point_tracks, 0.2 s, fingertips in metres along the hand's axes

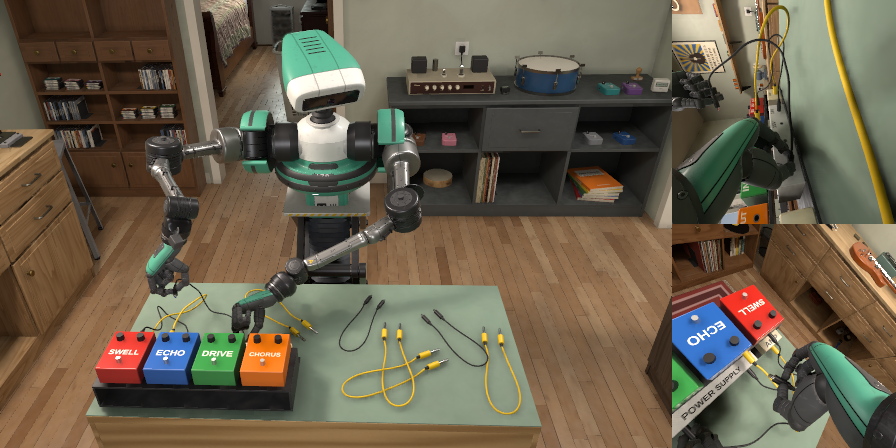R -385 165 1324, 31 81 50, -93 36 -2, 0, tips 18 36 106, 20 56 107, 6 45 63, -10 43 56, -22 42 51. L -231 292 1355, -13 92 -37, 99 14 -2, 0, tips 17 -37 124, 20 -56 126, 7 -45 63, -10 -43 56, -22 -42 51. Base. Camera 992, -3 -85 -53
0: (152.0, 252.6, 1.264)
1: (179.5, 289.8, 1.324)
2: (171.7, 292.9, 1.324)
3 thumb: (0.018, 0.036, 0.106)
4 index: (0.020, 0.056, 0.107)
5 middle: (0.006, 0.045, 0.063)
6 ring: (-0.010, 0.043, 0.056)
7 little: (-0.022, 0.042, 0.051)
10: (250.8, 294.3, 1.399)
11: (245.6, 341.8, 1.355)
12: (237.6, 340.7, 1.355)
13 thumb: (0.017, -0.037, 0.124)
14 index: (0.020, -0.056, 0.126)
15 middle: (0.007, -0.045, 0.063)
16 ring: (-0.010, -0.043, 0.056)
17 little: (-0.022, -0.042, 0.051)
base: (0.000, 0.000, 0.000)

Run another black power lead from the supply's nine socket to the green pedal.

0: (151.8, 253.4, 1.263)
1: (179.4, 290.5, 1.324)
2: (171.5, 293.6, 1.323)
3 thumb: (0.019, 0.045, 0.102)
4 index: (0.021, 0.047, 0.101)
10: (250.8, 295.6, 1.395)
11: (245.8, 343.4, 1.351)
12: (237.6, 342.3, 1.351)
13 thumb: (0.017, -0.038, 0.124)
14 index: (0.020, -0.055, 0.126)
17 little: (-0.021, -0.042, 0.051)
